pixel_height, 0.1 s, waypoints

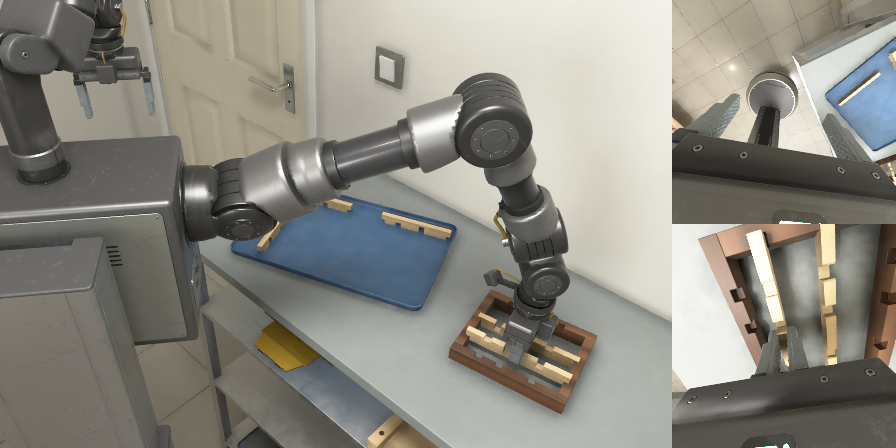R 343 897 745, -1 100 0, 57 1 82, 11. L -426 598 1110, 0 100 0, 99 0 13, 110. Base. Camera 938, 1 62 78, 100 -1 0

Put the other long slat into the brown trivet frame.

R516354036500500499489 L119109340 B500500500
